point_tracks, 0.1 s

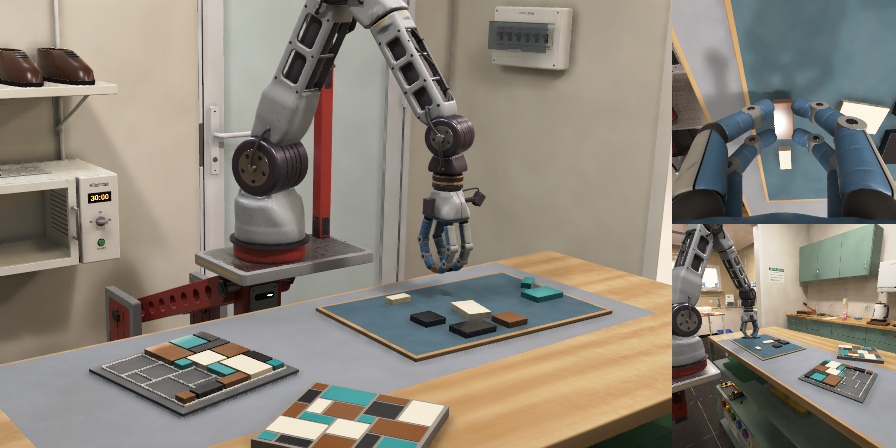R 212 77 1839, -2 97 23, 53 21 -82, 16, tips 18 -17 146, 18 16 146, -18 16 146, -18 -16 146. Camera 570, 2 -97 -23
0: (445.7, 202.4, 1.811)
1: (437.1, 260.0, 1.854)
2: (448.7, 264.4, 1.824)
3: (0.018, -0.017, 0.146)
4: (0.018, 0.016, 0.146)
5: (-0.018, 0.016, 0.146)
6: (-0.018, -0.016, 0.146)

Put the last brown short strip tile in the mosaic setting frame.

0: (429.2, 203.5, 1.778)
1: (423.2, 262.8, 1.816)
2: (429.2, 265.8, 1.797)
3: (0.018, -0.010, 0.144)
4: (0.018, 0.004, 0.142)
5: (-0.018, 0.004, 0.142)
6: (-0.018, -0.004, 0.142)
